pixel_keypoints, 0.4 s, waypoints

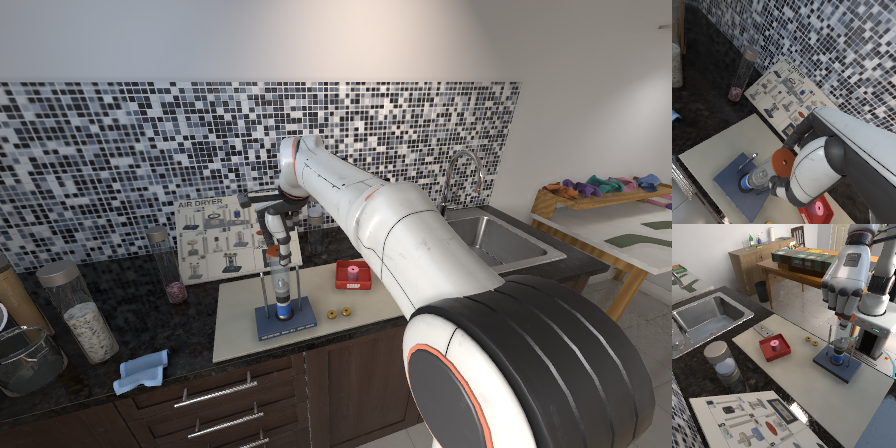R -147 72 698, 0 89 46, -56 -38 74, 27, tips 21 34 176, 22 98 178, 9 64 89, -15 61 79, -31 59 72. Camera 618, 0 -89 -46

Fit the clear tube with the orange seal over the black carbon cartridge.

R436483507444551515439542499t501514497i501487497m500500500r500500500l501500501
